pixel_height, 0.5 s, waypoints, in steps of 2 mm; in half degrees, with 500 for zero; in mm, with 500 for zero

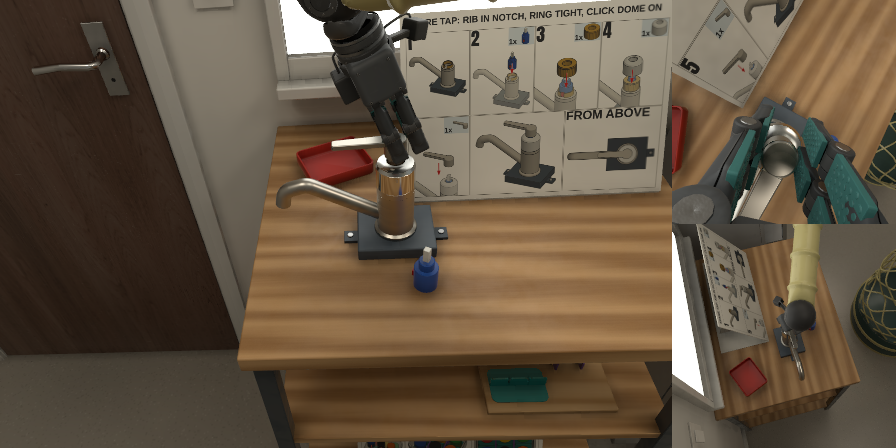R 60 421 609, 34 94 5, 20 -2 -98, 30. Camera 1450, -5 69 72, 100 7 0

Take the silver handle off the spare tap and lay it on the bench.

R451127529499456507470
